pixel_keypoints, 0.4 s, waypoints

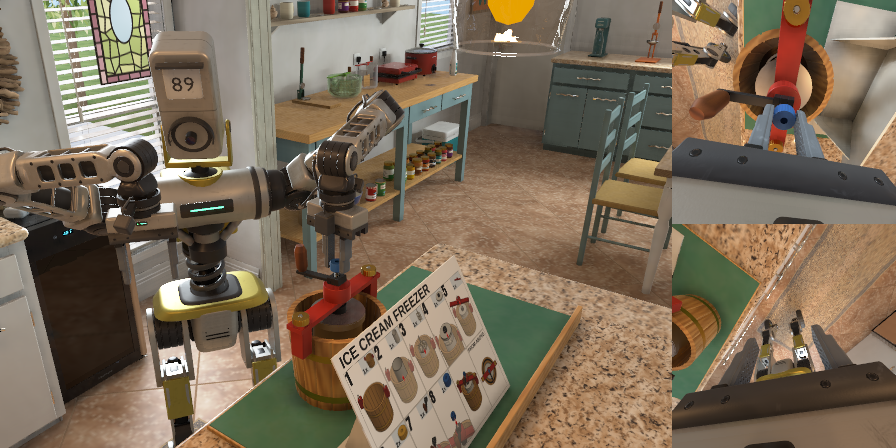R -326 87 1030, 1 91 41, -97 10 -22, 69. L 2 75 1116, 0 91 41, 76 26 -60, 27. Base. Camera 824, 0 -91 -41

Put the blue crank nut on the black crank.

R306479500341567500289577500 L500476503504564510496560496 B500500500
